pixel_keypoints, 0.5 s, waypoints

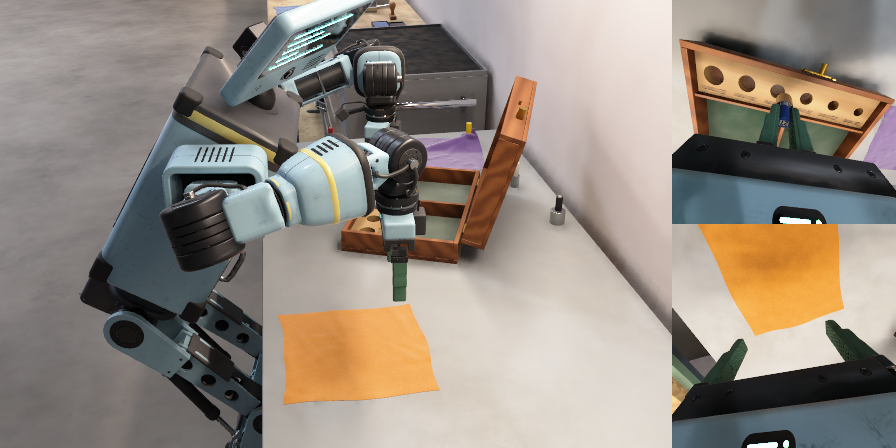R 98 81 1196, 4 88 47, -1 -47 89, 110. L 101 -126 1666, 3 88 47, 26 -46 85, 14. Base. Camera 794, -4 -88 -47

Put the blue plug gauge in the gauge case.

R559473500562604500556541500 L542363502544434498542440505 B500500500
